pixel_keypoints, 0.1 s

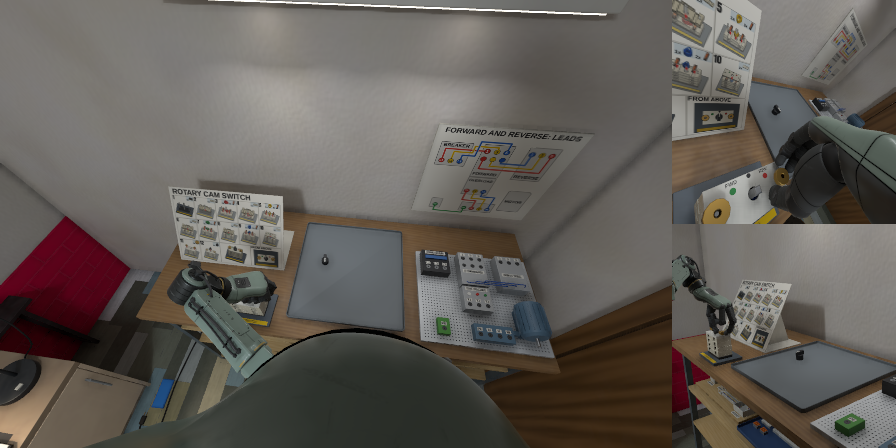R -254 231 885, 0 61 79, 88 -37 29, 30, tips 20 32 148, 31 80 150, 9 81 150, -13 48 80. Base. Camera 952, 0 -61 -79

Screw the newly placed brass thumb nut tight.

R411580500413612499428599501t500500500i500500500r500500500
